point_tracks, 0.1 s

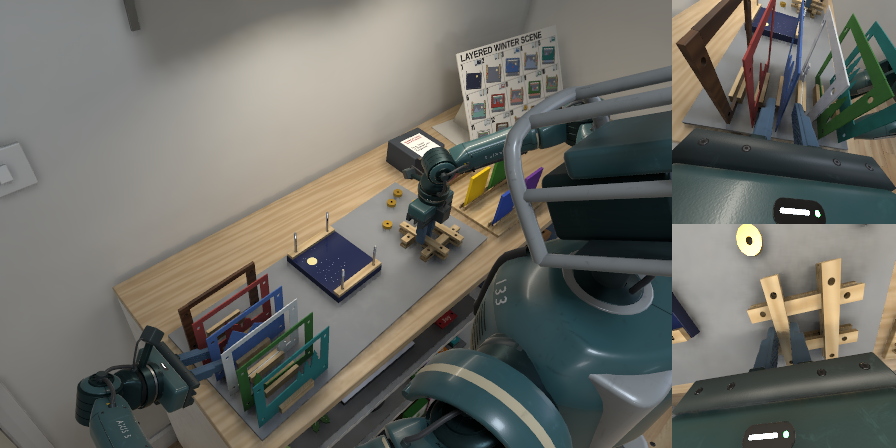R 210 28 1213, -3 72 69, 70 -48 53, 17. L -221 242 912, 60 -7 79, 71 50 -49, 24. Base. Camera 1694, 3 -72 -69
0: (431.0, 196.6, 1.130)
1: (418.2, 238.8, 1.203)
2: (427.7, 231.1, 1.223)
10: (152.2, 379.6, 0.816)
11: (219.1, 366.3, 0.901)
12: (204.6, 350.7, 0.923)
base: (0.000, 0.000, 0.000)

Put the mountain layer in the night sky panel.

0: (431.1, 196.5, 1.130)
1: (418.9, 238.2, 1.204)
2: (427.1, 231.6, 1.221)
10: (151.9, 379.2, 0.817)
11: (215.0, 361.9, 0.907)
12: (208.5, 354.8, 0.917)
